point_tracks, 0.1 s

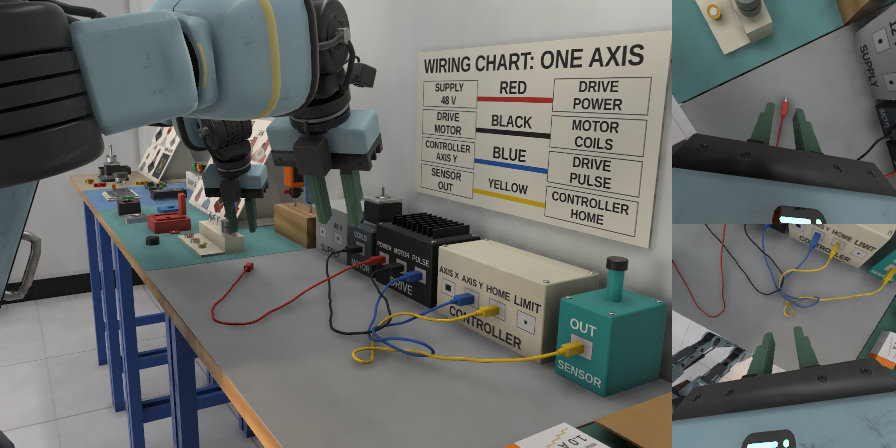R 4 -13 707, 17 80 58, 92 8 -38, 28. L -180 1 1189, 6 84 54, 99 3 -16, 27. Base. Camera 350, 0 -98 -22
0: (319.8, 118.0, 0.638)
1: (319.6, 209.8, 0.716)
2: (357.9, 213.0, 0.698)
10: (233.0, 168.6, 1.124)
11: (254.0, 224.0, 1.185)
12: (230.6, 223.2, 1.192)
base: (0.000, 0.000, 0.000)

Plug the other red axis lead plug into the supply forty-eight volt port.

0: (320.4, 116.1, 0.629)
1: (319.7, 209.2, 0.708)
2: (358.6, 212.3, 0.690)
10: (237.2, 182.7, 1.124)
11: (257.3, 237.4, 1.185)
12: (233.6, 236.8, 1.191)
